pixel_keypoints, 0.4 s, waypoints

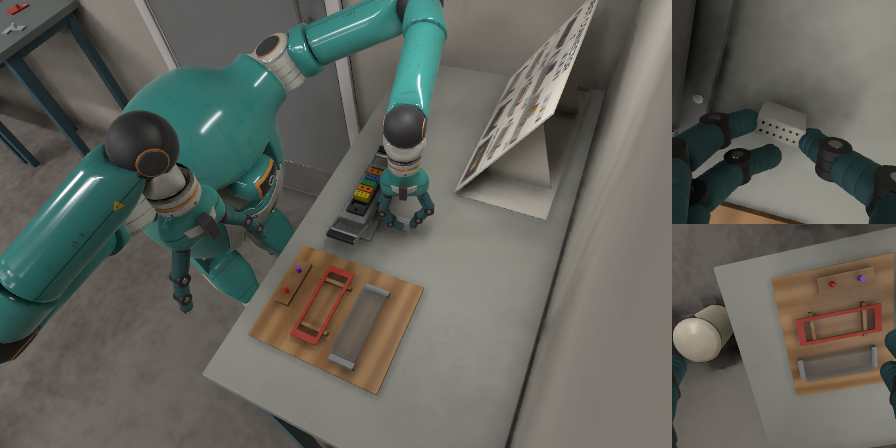R -166 57 666, 15 59 79, 58 -70 41, 126, tips 0 -75 146, 12 74 147, -12 74 147. L 141 -6 940, 11 67 73, 98 5 -20, 17, tips 0 18 145, 12 -24 148, -12 -9 142. Base. Camera 793, -15 -60 -79

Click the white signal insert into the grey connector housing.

R352482500 L567417480572485483561485480t500487495i500521494m500501500
